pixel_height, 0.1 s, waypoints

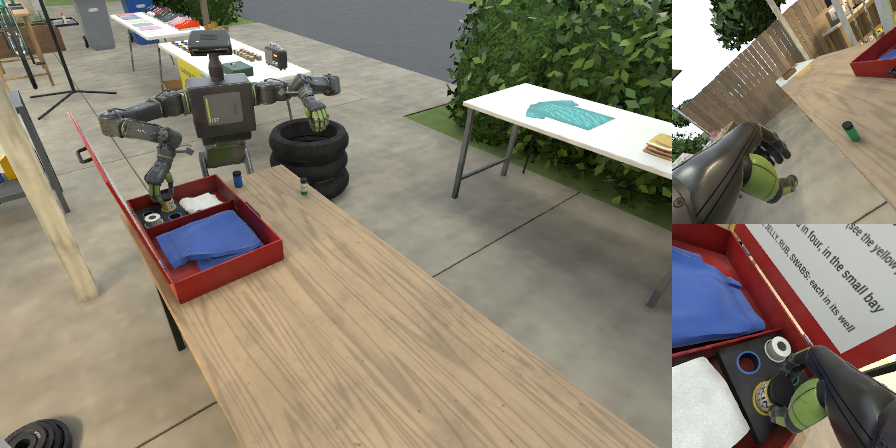R -637 811 1307, 0 100 -1, -40 -1 -91, 37, tips 15 19 124, 24 72 126, 6 71 125, -10 42 56, -22 42 51. L -84 685 1662, 17 94 -29, -49 34 80, 24, tips 15 -27 125, 21 -66 125, 4 -66 125, -12 -67 122, -28 -68 110. Base. Camera 890, 0 58 81, 100 0 0

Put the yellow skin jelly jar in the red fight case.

R165199069501499500486t502517496i499490498m500492498r500500500l501498502 L315128205500500500499t500500500i500500499m500500500r500500500l500500500 B500500501
